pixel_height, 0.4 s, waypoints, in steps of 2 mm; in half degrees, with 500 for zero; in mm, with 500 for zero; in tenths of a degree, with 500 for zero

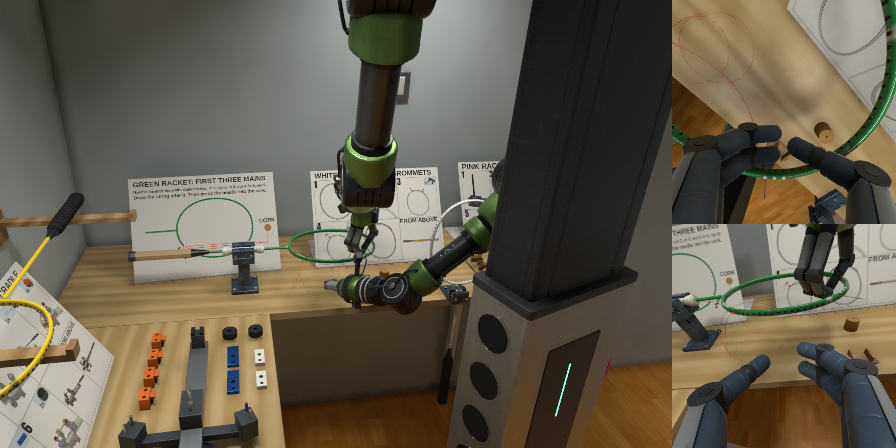R 41 678 1123, -22 39 89, 97 5 22, 29, tips 0 -24 145, 12 22 146, -12 22 146. L 93 671 1277, -2 100 -3, 63 4 77, 6, tips 0 12 130, 12 -11 131, -12 -10 131. Base. Camera 1561, 1 42 91, 100 -3 0

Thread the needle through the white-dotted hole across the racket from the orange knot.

R343281441t500500500i500500500m500500500 L364252446500500500501t500500500i500501500m500500500 B500500500
